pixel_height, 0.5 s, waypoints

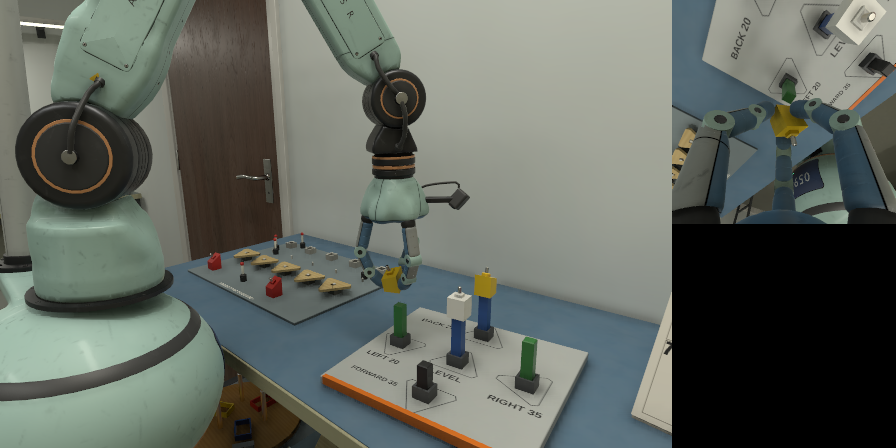R 78 228 609, 0 100 1, -62 1 -78, 23, tips 0 -20 148, 17 6 146, -18 10 147. Base. Camera 348, -1 23 97, 100 4 0

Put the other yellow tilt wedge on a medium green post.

R398286108499501500485i487499495m512498495 B500500500
